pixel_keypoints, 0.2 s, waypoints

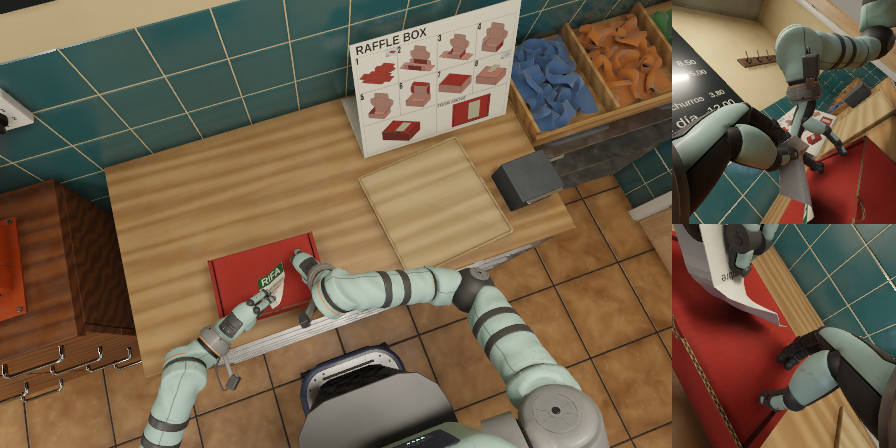R -68 109 931, -1 29 96, -60 -77 22, 40, tips 12 13 105, 18 65 106, 3 65 105. L -137 154 843, 48 -30 83, -47 71 53, 0, tips 14 -37 103, 18 -45 105, 4 -40 104. Base. Camera 1010, 1 -30 -95

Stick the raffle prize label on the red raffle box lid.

R466554507478588505462553507t500500500i500501500m500502501 L392655501431616502435604499t501491496i498508497m500502499 B500500500
